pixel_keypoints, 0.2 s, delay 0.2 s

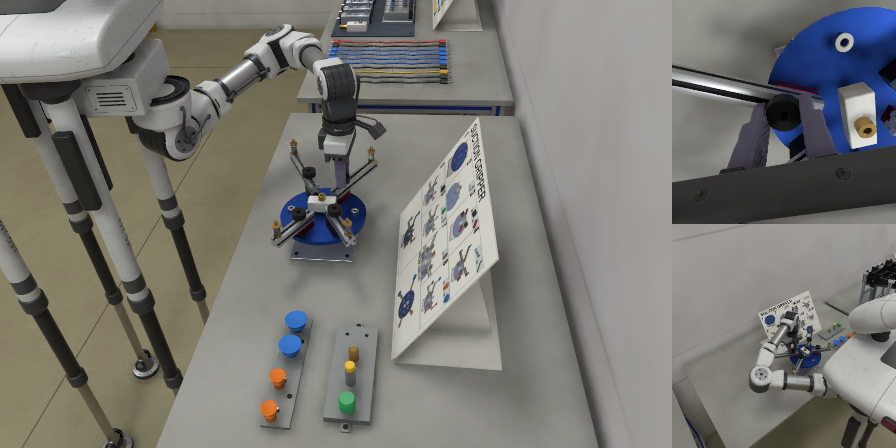R 15 -102 1208, 6 77 64, -20 63 -75, 27. Base. Camera 820, -5 -77 -63

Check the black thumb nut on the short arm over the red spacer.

R503358500509416506503442494 B500500500
